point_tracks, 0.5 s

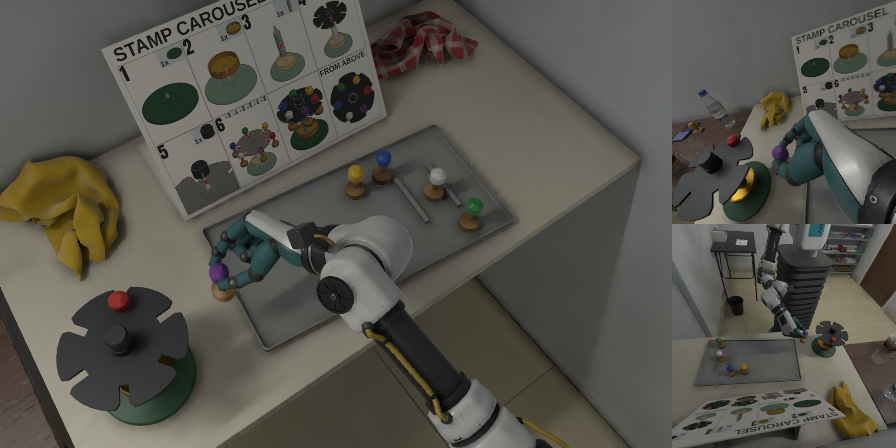R -151 62 812, -75 58 32, -41 -78 47, 10, tips 15 29 124, 15 63 125, 7 45 63, -10 43 56, -22 42 51. Base. Camera 885, 2 -52 -85
0: (286.4, 216.6, 0.773)
1: (224.4, 279.3, 0.805)
2: (217.0, 260.5, 0.819)
3: (0.015, 0.029, 0.124)
4: (0.015, 0.063, 0.125)
5: (0.007, 0.045, 0.063)
6: (-0.010, 0.043, 0.056)
7: (-0.022, 0.042, 0.051)
base: (0.000, 0.000, 0.000)

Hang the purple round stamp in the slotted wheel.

0: (253.9, 230.4, 0.763)
1: (192.6, 292.8, 0.794)
2: (187.3, 280.3, 0.803)
3: (0.016, 0.044, 0.119)
4: (0.018, 0.048, 0.120)
6: (-0.010, 0.044, 0.055)
